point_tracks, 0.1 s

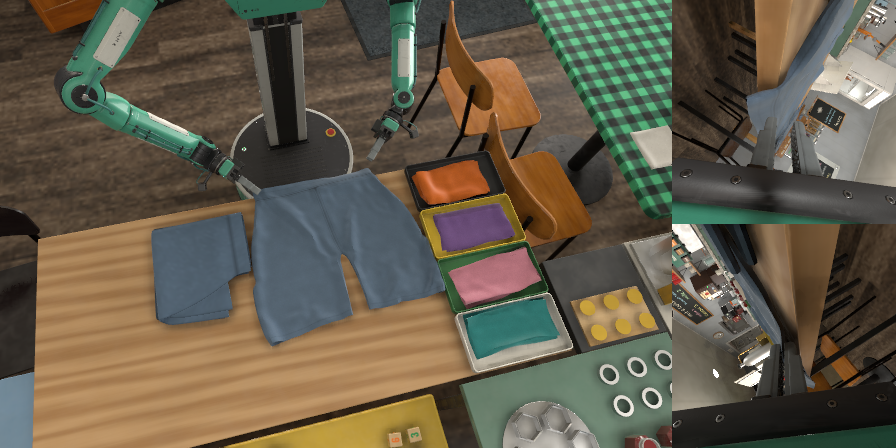R -249 -105 1430, 81 58 10, -13 2 99, 3. L 115 -219 1480, -49 87 -8, 13 -2 -99, 16. Base. Camera 1293, 3 -41 -91
0: (223.5, 166.7, 1.419)
1: (255.2, 189.2, 1.419)
2: (255.5, 189.9, 1.441)
10: (388.4, 123.9, 1.489)
11: (371.5, 154.4, 1.462)
12: (369.3, 156.3, 1.498)
base: (0.000, 0.000, 0.000)

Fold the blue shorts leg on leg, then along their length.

0: (223.5, 166.7, 1.419)
1: (255.1, 189.2, 1.420)
2: (255.4, 189.9, 1.440)
10: (390.3, 120.7, 1.468)
11: (373.8, 152.1, 1.433)
12: (370.9, 154.7, 1.504)
